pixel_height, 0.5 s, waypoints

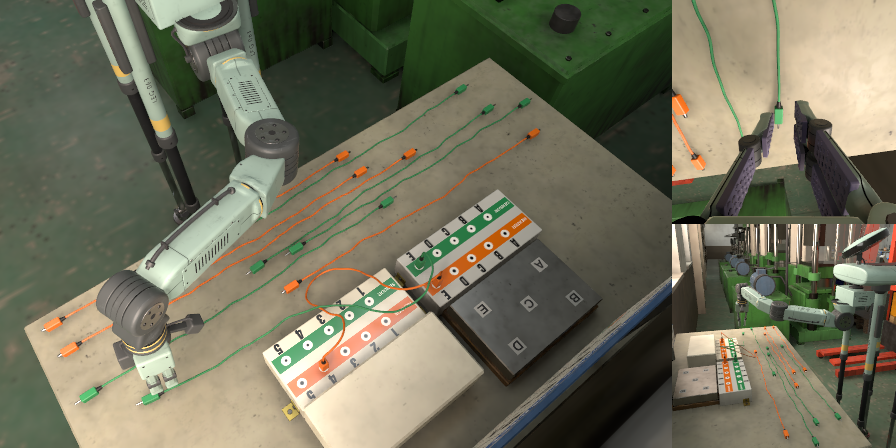R -290 909 247, -10 99 -12, 48 -6 -87, 21. Base. Camera 1009, 1 86 52, 100 -1 0

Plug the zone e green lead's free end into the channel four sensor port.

R144385073502494509500
